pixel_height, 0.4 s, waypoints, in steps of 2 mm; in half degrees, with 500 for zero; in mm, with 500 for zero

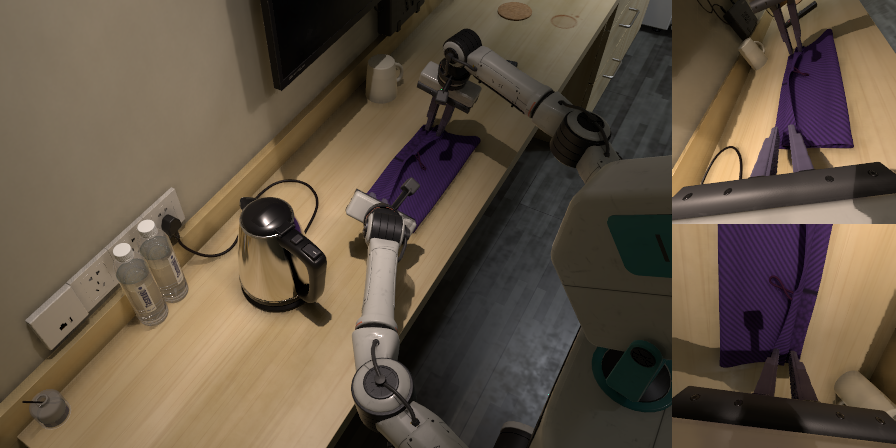R 184 958 1142, -12 97 22, -83 -22 51, 18. L 35 957 903, -2 57 82, 86 42 -28, 18. Camera 1739, -4 75 66, 100 5 0

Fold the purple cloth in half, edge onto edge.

R427120395509500506500 L367195395510497502500
